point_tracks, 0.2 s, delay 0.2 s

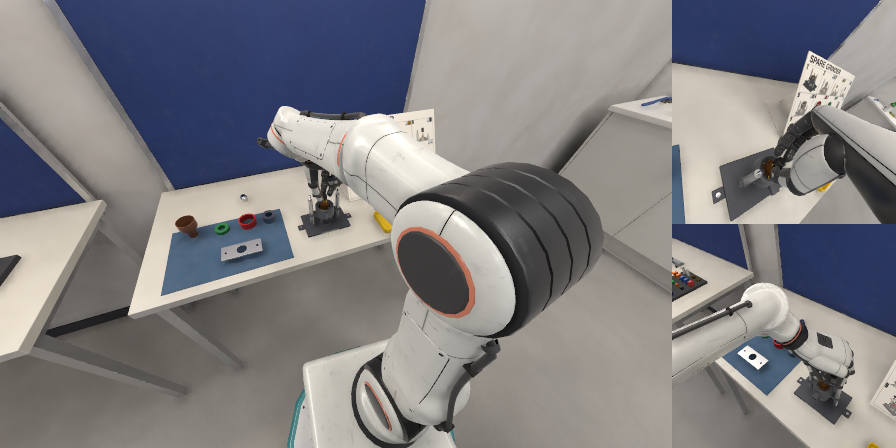R -42 -101 738, 1 70 72, 49 -63 60, 18, tips 21 47 177, 34 85 178, 9 87 178, -14 57 94, -31 55 85. Camera 592, 0 -70 -72
0: (320.5, 159.6, 0.652)
1: (319.3, 195.6, 0.726)
2: (325.4, 189.2, 0.750)
3: (0.021, 0.047, 0.177)
4: (0.034, 0.085, 0.178)
5: (0.009, 0.087, 0.178)
6: (-0.014, 0.057, 0.094)
7: (-0.031, 0.055, 0.085)

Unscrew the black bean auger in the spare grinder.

0: (320.5, 159.6, 0.652)
1: (319.9, 195.0, 0.729)
2: (324.8, 189.9, 0.747)
3: (0.021, 0.048, 0.176)
4: (0.034, 0.081, 0.178)
5: (0.009, 0.080, 0.178)
6: (-0.014, 0.057, 0.093)
7: (-0.030, 0.055, 0.084)
